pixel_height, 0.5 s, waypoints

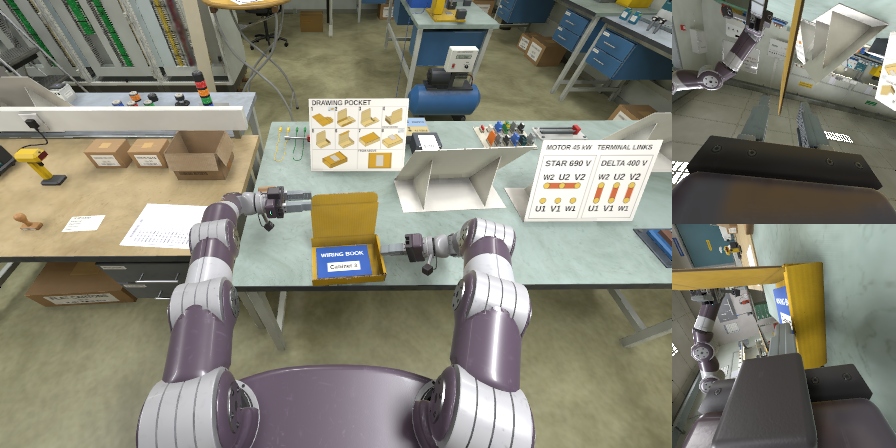R 159 758 519, -93 34 14, 34 94 3, 0. L -86 611 602, 100 -1 7, -6 9 99, 40. Base. Head 0 50. Camera 827, 0 77 64, 100 0 0

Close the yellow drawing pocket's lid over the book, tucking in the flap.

R383251059500500500500 L322200215499499500462 B500500500 E500500
